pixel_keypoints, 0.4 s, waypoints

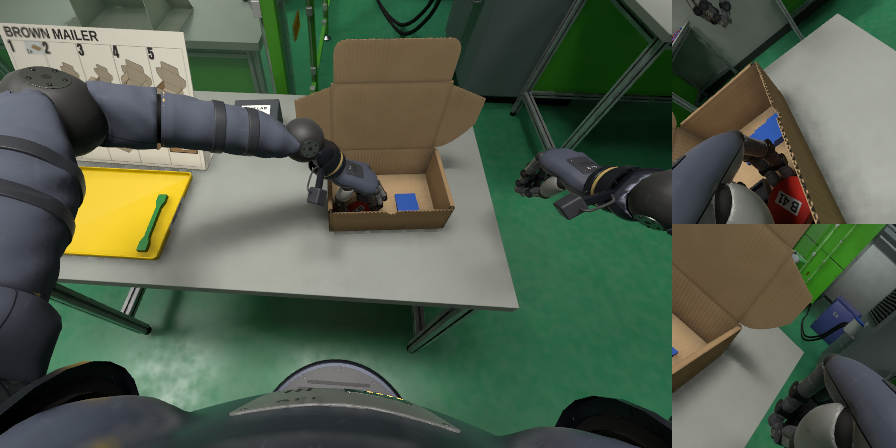R 360 -65 571, -4 30 95, -17 -94 29, 0, tips 14 45 123, 20 52 125, 4 50 125, -13 51 121, -28 53 109. L 50 -33 668, 0 52 85, -100 6 -3, 45, tips 15 -18 124, 24 -77 125, 6 -78 125, -10 -43 56, -22 -42 51. Camera 1388, 0 -53 -85

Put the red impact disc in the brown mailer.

Rt503514494i499491496m500497499r500500500l500500500 L525425506511479506532478505t501483497i499509499m500509498r500500500l500500500
